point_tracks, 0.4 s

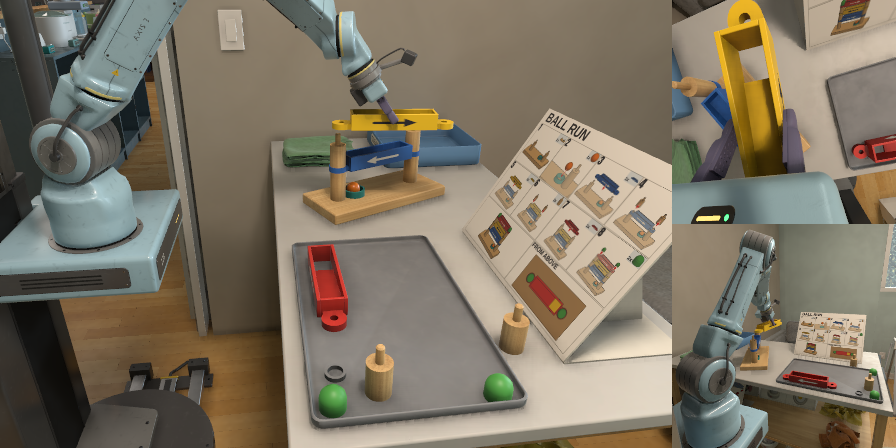R 117 -222 1041, 57 73 38, 4 44 -90, 49. Base. Camera 496, 0 -90 -44
0: (359.3, 66.9, 0.995)
1: (389.0, 111.9, 1.072)
2: (393.6, 120.1, 1.010)
base: (0.000, 0.000, 0.000)

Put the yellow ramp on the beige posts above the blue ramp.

0: (358.1, 60.0, 1.014)
1: (380.9, 103.0, 1.103)
2: (392.8, 109.1, 1.053)
